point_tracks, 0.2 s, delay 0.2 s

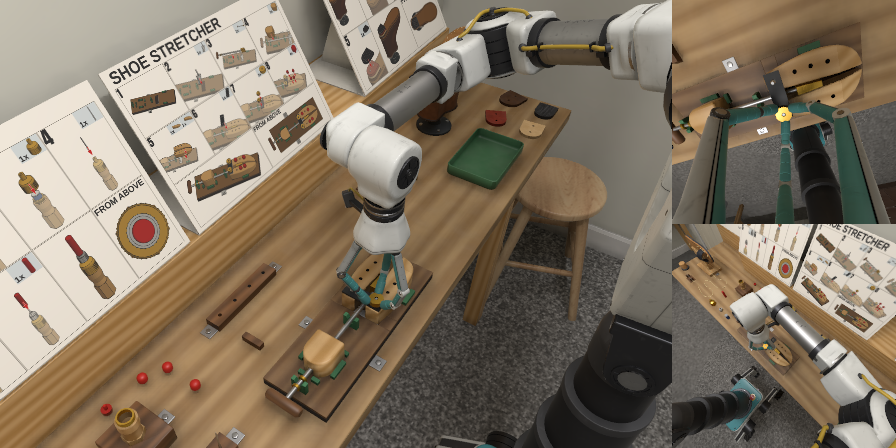R 69 126 975, 0 72 69, 99 -9 9, 18, tips 0 -16 198, 14 6 199, -11 10 199. Base. Camera 835, 0 -72 -69
0: (379.5, 248.3, 0.892)
1: (364.7, 298.2, 0.973)
2: (386.9, 296.0, 0.977)
3: (0.000, -0.016, 0.198)
4: (0.014, 0.006, 0.199)
5: (-0.011, 0.010, 0.199)
base: (0.000, 0.000, 0.000)

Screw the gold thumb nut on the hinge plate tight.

0: (379.2, 248.0, 0.892)
1: (369.3, 294.7, 0.979)
2: (381.9, 299.3, 0.971)
3: (0.000, 0.003, 0.191)
4: (-0.015, -0.002, 0.187)
5: (0.010, -0.012, 0.187)
